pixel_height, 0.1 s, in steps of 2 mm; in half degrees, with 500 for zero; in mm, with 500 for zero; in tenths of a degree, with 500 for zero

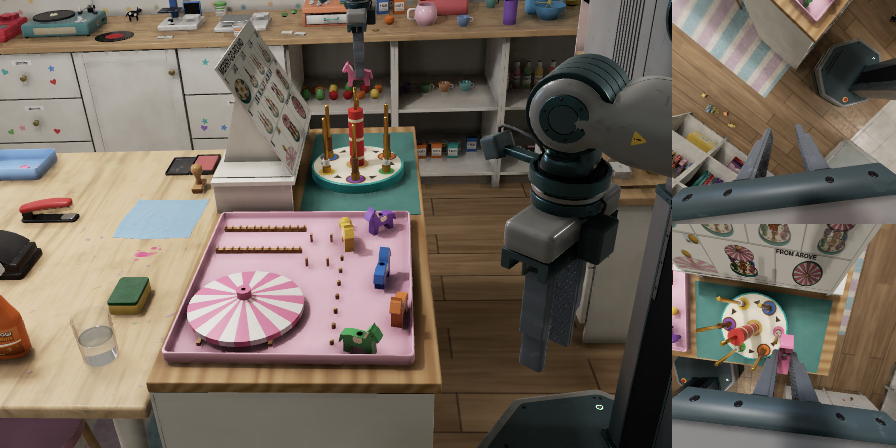R 34 570 1755, 1 100 -1, 7 1 100, 20. L 192 475 552, 0 100 0, 71 0 71, 42. Base. Camera 1570, -3 50 86, 100 5 0

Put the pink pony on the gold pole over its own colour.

R359076492501502501480 L546343548500500500500 B500500500
